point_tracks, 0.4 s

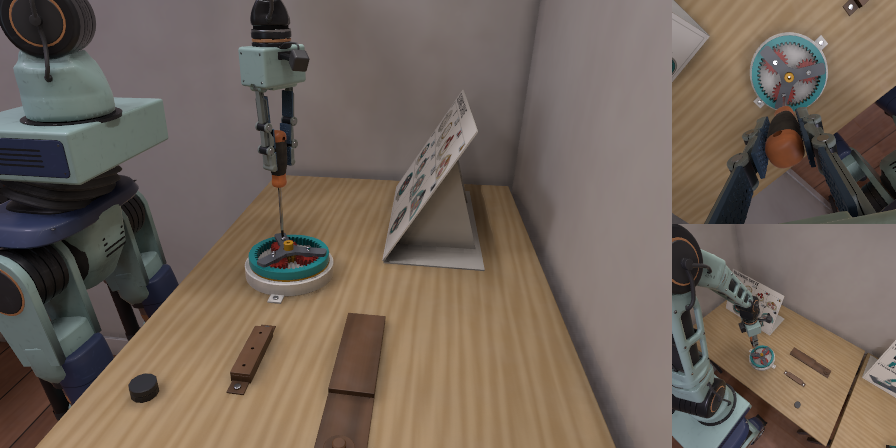R -100 -120 856, 1 91 42, -62 33 -71, 31. Base. Camera 466, -1 -91 -42
0: (273.4, 84.3, 0.807)
1: (287.9, 151.2, 0.875)
2: (267.3, 158.0, 0.838)
base: (0.000, 0.000, 0.000)

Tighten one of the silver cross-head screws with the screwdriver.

0: (274.7, 83.5, 0.808)
1: (282.7, 150.5, 0.875)
2: (274.9, 156.9, 0.840)
